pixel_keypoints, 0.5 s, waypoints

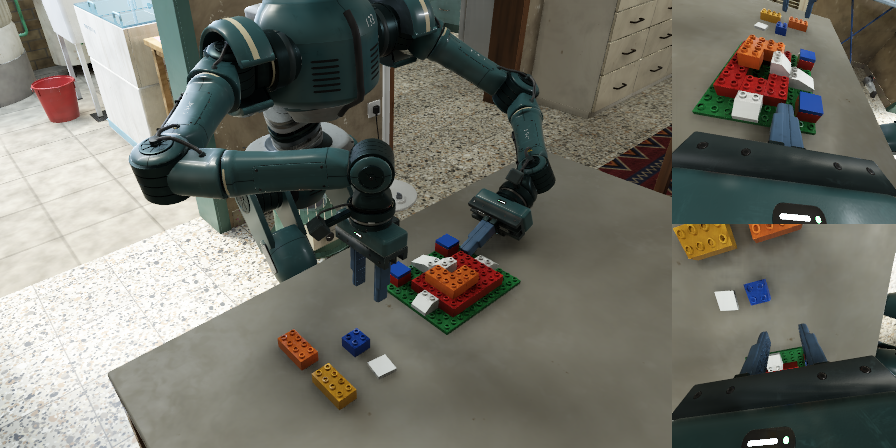R 53 96 837, 2 84 54, -62 -42 66, 40. L 248 46 995, -69 68 -23, -62 -41 67, 0. Base. Camera 626, -4 -83 -56

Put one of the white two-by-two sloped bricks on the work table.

R641435586 L670474504626535506634542506
